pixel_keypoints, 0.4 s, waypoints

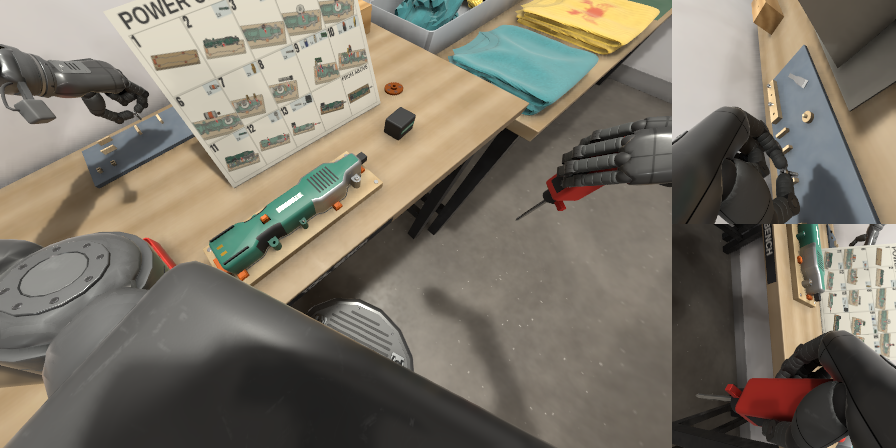R 386 -69 349, 8 -2 100, -100 -3 8, 36, tips 14 20 124, 20 70 125, 5 71 125, -12 72 122, -27 68 109. L -438 -242 502, -9 19 98, -66 72 -20, 0, tips 17 -36 105, 19 -56 108, 6 -44 69, -10 -41 61, -21 -40 55. Base. Head 26 57. Camera 405, -6 -43 -90

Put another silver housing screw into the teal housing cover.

R865401493765432497735431494t503538487i500478492m500491497r500495499l500501500 L243311385299381412308371413t500498499i500501499m500500500r500501500l500500500 B500500500
